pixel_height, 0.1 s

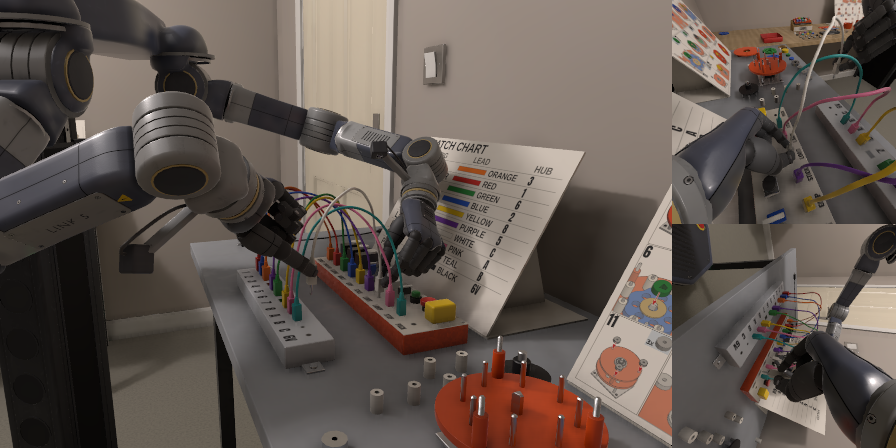R -38 182 579, 69 67 26, -36 1 93, 0, tips 15 36 123, 16 56 125, 6 45 63, -10 43 56, -22 42 51. L 75 253 744, -54 82 -20, -35 0 94, 0, tips 17 -36 124, 16 -57 125, 6 -45 63, -11 -43 56, -22 -42 51. Base. Camera 316, 0 22 98, 100 0 0

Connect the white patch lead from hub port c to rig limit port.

R304264134t501513495i502487495m500500501r500500500l500500500 L383279057500500500500t501473488i505526487m500501501r500500500l501500500 B500500500
